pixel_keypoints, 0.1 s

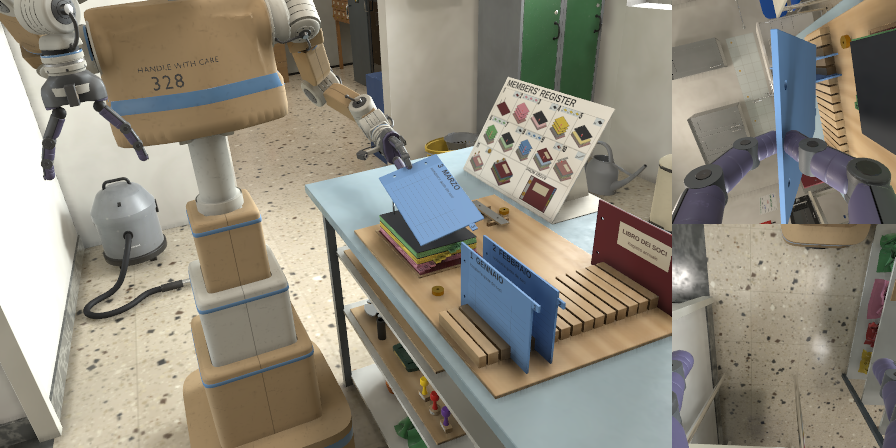R -395 -102 908, 10 88 46, 94 -24 26, 126, tips 0 -74 146, 0 74 147. L 168 -131 1277, 28 56 -78, 24 75 62, 0, tips 0 6 145, 0 -7 146. Base. Camera 679, -10 -88 -46

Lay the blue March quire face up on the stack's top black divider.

R238298500 L549391531568424528566412529t500474483i500541468 B500500500
